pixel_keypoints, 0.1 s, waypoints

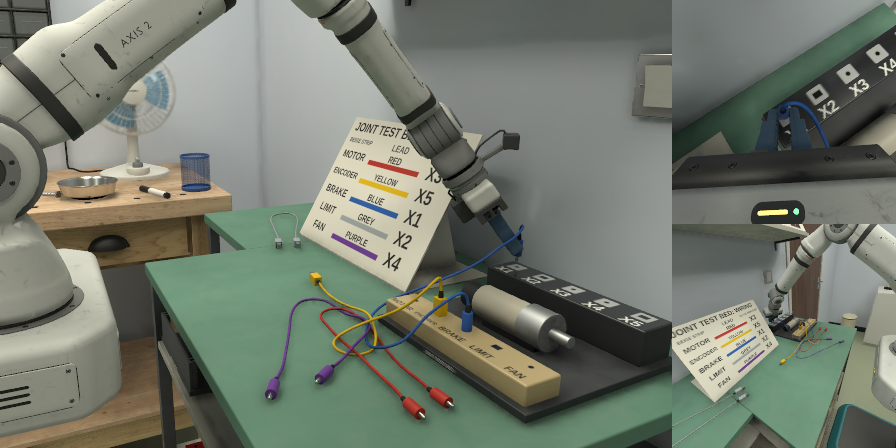R 283 32 942, 59 78 18, -3 25 -97, 12. Base. Camera 372, 1 -97 -26

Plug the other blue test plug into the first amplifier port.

R633443500672529495676535508 B500500500
